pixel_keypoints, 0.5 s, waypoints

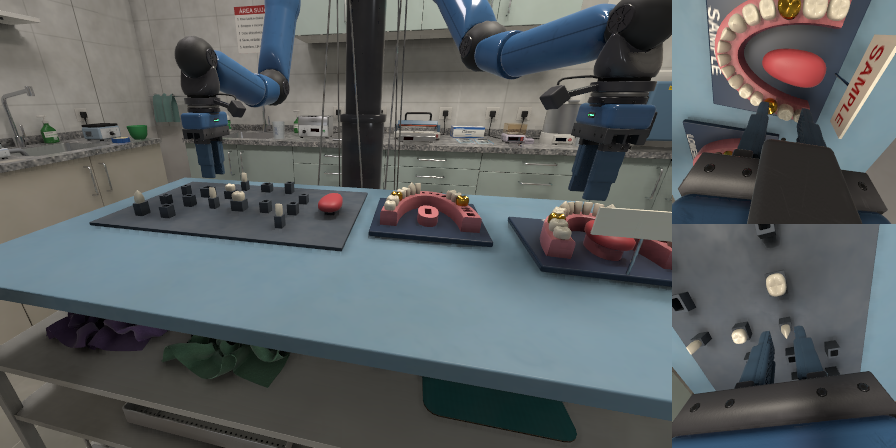R -275 -120 696, 0 92 38, -23 37 -90, 27. L 395 -57 487, 0 92 39, -22 38 -90, 37. Base. Camera 1151, 0 -92 -38

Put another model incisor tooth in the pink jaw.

R371369526385446524373453526 L775322499760453493740437502 B500500500
